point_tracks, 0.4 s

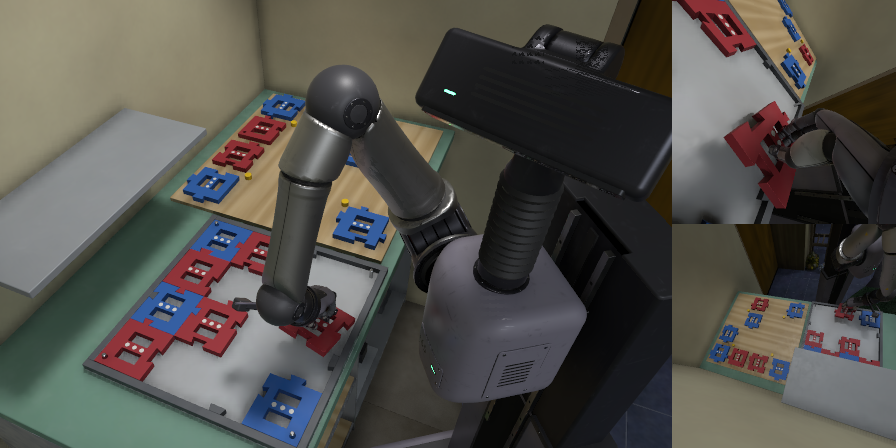R -35 178 933, 6 74 67, 46 -62 64, 10, tips 15 36 104, 17 59 107, 3 58 109, -8 34 54. Base. Camera 1655, 0 -73 -69
0: (309.2, 277.6, 0.852)
1: (311.2, 328.8, 0.923)
2: (319.4, 316.4, 0.942)
3: (0.015, 0.036, 0.104)
4: (0.017, 0.059, 0.107)
5: (0.003, 0.058, 0.109)
6: (-0.008, 0.034, 0.054)
base: (0.000, 0.000, 0.000)

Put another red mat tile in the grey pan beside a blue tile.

0: (310.0, 278.5, 0.849)
1: (313.2, 327.6, 0.923)
2: (318.7, 319.3, 0.936)
3: (0.016, 0.052, 0.097)
4: (0.017, 0.048, 0.104)
5: (0.003, 0.052, 0.107)
6: (-0.008, 0.034, 0.053)
base: (0.012, 0.024, 0.104)
